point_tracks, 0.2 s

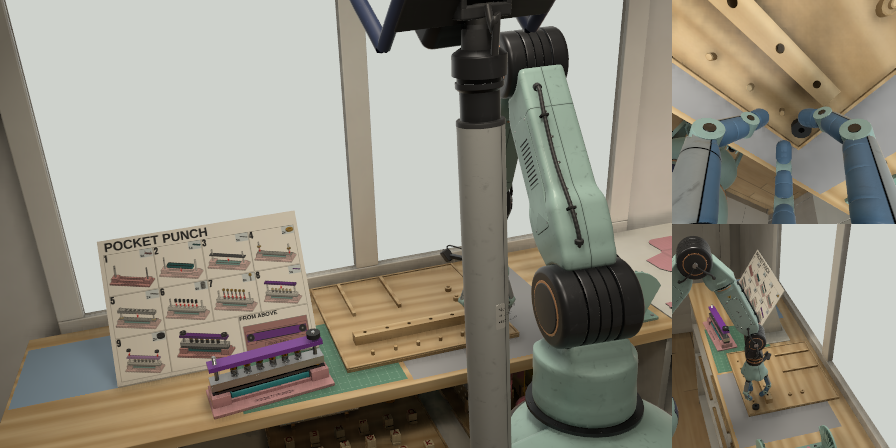R 317 187 1396, 7 92 38, 90 -22 38, 36, tips 0 -26 147, 22 13 147, -22 13 147. Base. Camera 787, -7 -92 -38
0: (485.5, 259.9, 1.350)
1: (473.5, 314.3, 1.386)
2: (494.8, 307.2, 1.407)
3: (0.000, -0.026, 0.147)
4: (0.022, 0.013, 0.147)
5: (-0.022, 0.013, 0.147)
base: (0.000, 0.000, 0.000)

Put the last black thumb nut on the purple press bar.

0: (496.5, 260.2, 1.356)
1: (484.8, 314.3, 1.392)
2: (505.7, 307.1, 1.413)
4: (0.023, 0.013, 0.146)
